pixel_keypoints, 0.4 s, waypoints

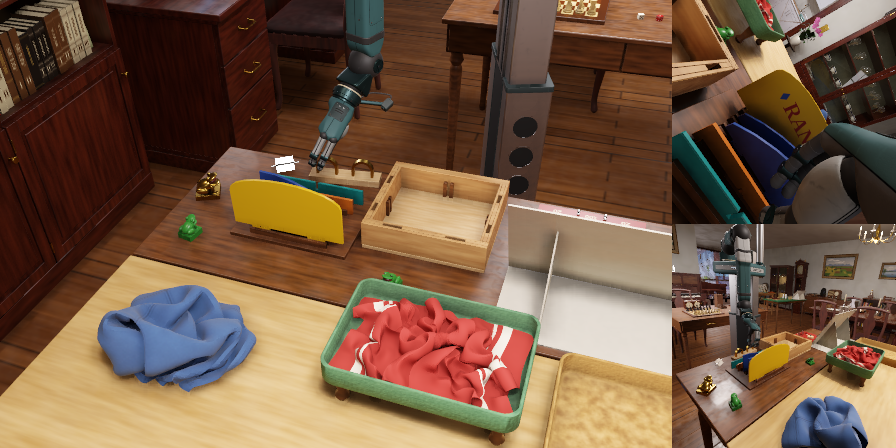R -32 -141 1573, -34 74 57, -35 47 -81, 19, tips 15 30 124, 21 64 126, 4 64 125. Base. Camera 972, -5 -78 -62

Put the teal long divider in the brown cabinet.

R497359521483417522475430519t500500500i500501500m500500500
